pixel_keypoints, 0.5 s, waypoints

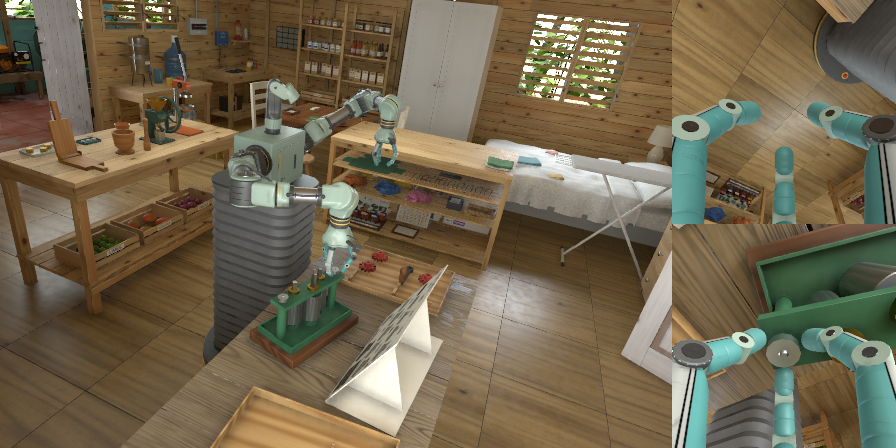R -4 137 1397, -10 90 43, -99 -3 -15, 36, tips 0 -26 147, 22 13 147, -23 13 147. L 197 -269 1948, -11 90 43, -73 22 -65, 46, tips 0 31 146, 27 -15 147, -27 -15 147. Base. Camera 910, 10 -90 -43

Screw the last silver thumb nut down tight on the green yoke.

R501514500500557517495574482t500500500i501500500m500500500 L549365500538407498550404502t500500500i500499500m500500500 B500500500
